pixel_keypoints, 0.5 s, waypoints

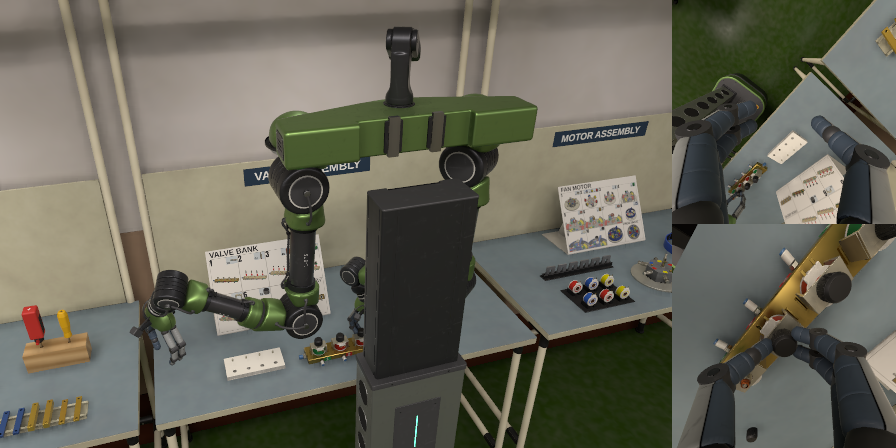R 88 361 1877, -15 82 55, -89 -36 29, 19, tips 0 -20 145, 12 17 146, -12 16 146. L -441 330 1432, 0 88 48, -79 -29 54, 60, tips 0 39 145, 12 -38 146, -12 -38 147. Base. Camera 2111, 0 -88 -48

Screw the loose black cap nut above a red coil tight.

R525620495524661497525652502t500513496i500491497m500492497 L324633500320677501341698499i500501500m500500500 B500500500
